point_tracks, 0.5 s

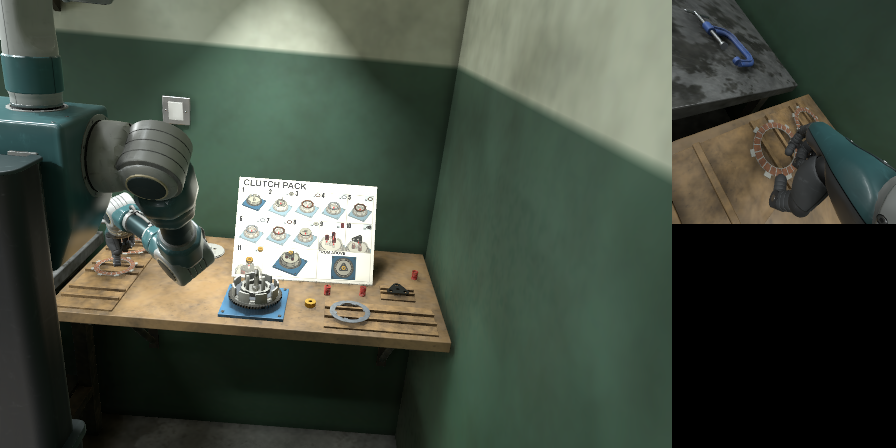R -614 107 1464, -7 92 38, -43 -37 82, 17, tips 17 25 107, 17 69 108, 7 43 74, -10 41 66, -22 39 59. Base. Camera 757, 9 -92 -38
0: (111.3, 221.6, 1.419)
1: (115.8, 264.1, 1.449)
2: (114.8, 258.4, 1.480)
3: (0.017, 0.025, 0.107)
4: (0.017, 0.069, 0.108)
5: (0.007, 0.043, 0.074)
6: (-0.010, 0.041, 0.066)
7: (-0.022, 0.039, 0.059)
base: (0.000, 0.000, 0.000)

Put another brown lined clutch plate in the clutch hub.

0: (112.8, 234.7, 1.434)
1: (116.9, 276.4, 1.465)
2: (115.7, 270.4, 1.495)
3: (0.018, 0.025, 0.106)
7: (-0.021, 0.039, 0.059)
